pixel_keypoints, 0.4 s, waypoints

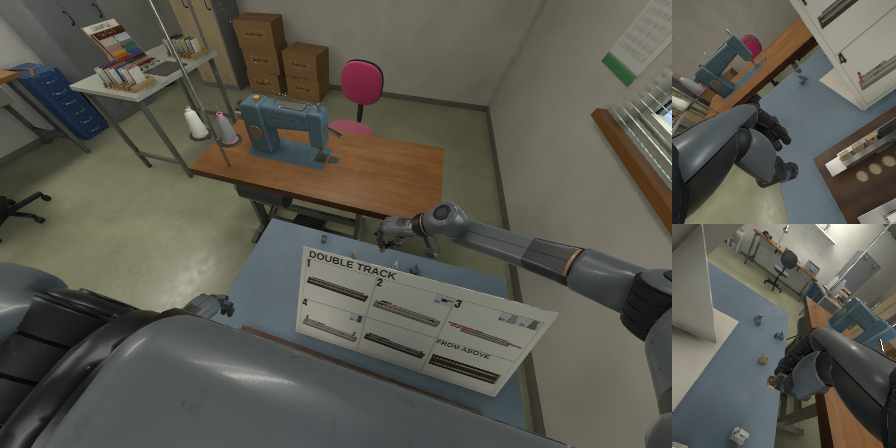R 158 66 725, -12 58 81, -88 -44 18, 0, tips 16 39 124, 24 55 125, 6 56 125, -13 42 57. L -297 251 579, 0 59 81, -30 77 -56, 29, tips 17 -24 124, 26 -70 125, 6 -70 125, -13 -40 67. Base. Camera 745, 0 -59 -81

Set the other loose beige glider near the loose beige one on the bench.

R544515589539543580535540581t502514495i499492497m500495498r500499501 L362624498378661496391627503t500501500i500500500m500500500r500500499 B500500500
